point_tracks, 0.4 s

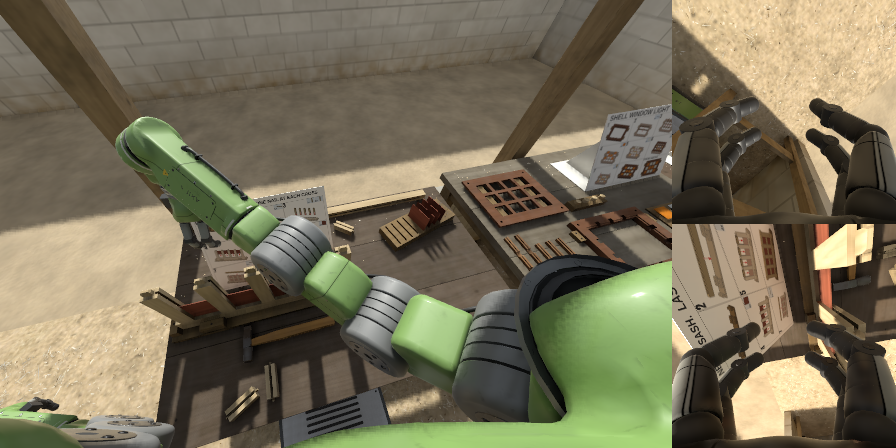R -316 21 605, 0 61 79, 6 79 -61, 46, tips 18 -31 146, 18 31 147, -18 31 147, -18 -31 147. L -721 508 603, -15 59 79, -85 -49 20, 50, tips 18 33 147, 18 -33 146, -18 -33 146, -18 33 147. Base. Head -14 53. Camera 1544, 0 -61 -80
0: (188.6, 198.7, 0.510)
1: (214.6, 221.0, 0.625)
2: (208.0, 242.0, 0.585)
3: (0.018, -0.031, 0.146)
4: (0.018, 0.031, 0.147)
5: (-0.018, 0.031, 0.147)
6: (-0.018, -0.031, 0.147)
10: (6.8, 427.1, 0.508)
11: (43.2, 413.8, 0.610)
12: (60.0, 431.8, 0.596)
13: (0.018, 0.033, 0.147)
14: (0.018, -0.033, 0.146)
15: (-0.018, -0.033, 0.146)
16: (-0.018, 0.033, 0.147)
base: (0.000, 0.000, 0.000)
head: (-0.247, 0.919)

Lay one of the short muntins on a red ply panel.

0: (234.6, 171.0, 0.560)
1: (253.1, 196.1, 0.676)
2: (245.3, 213.9, 0.636)
4: (0.018, 0.031, 0.146)
10: (6.5, 427.4, 0.507)
11: (43.0, 414.0, 0.610)
12: (59.8, 432.1, 0.596)
